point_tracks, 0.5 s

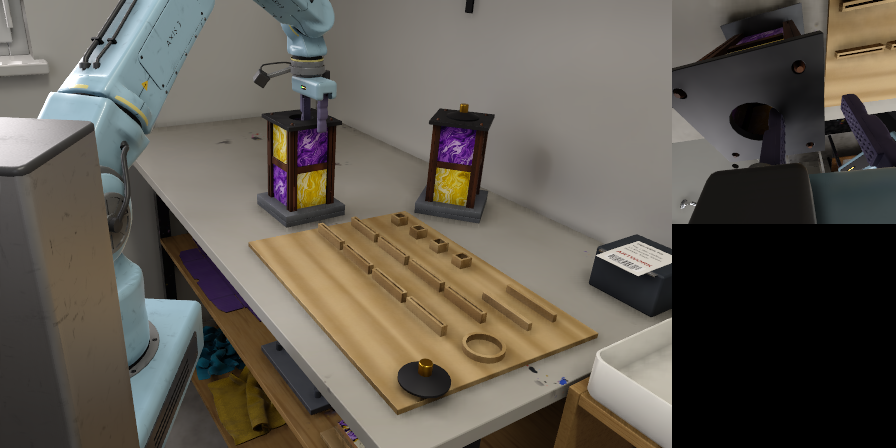R -57 -208 1159, -2 91 41, 53 36 -77, 51. Base. Camera 504, 3 -91 -42
0: (306.3, 56.4, 1.110)
1: (297.7, 114.5, 1.187)
2: (315.3, 122.5, 1.132)
base: (0.000, 0.000, 0.000)

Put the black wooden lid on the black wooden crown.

0: (312.9, 36.5, 1.052)
1: (305.6, 99.8, 1.122)
2: (319.6, 105.5, 1.081)
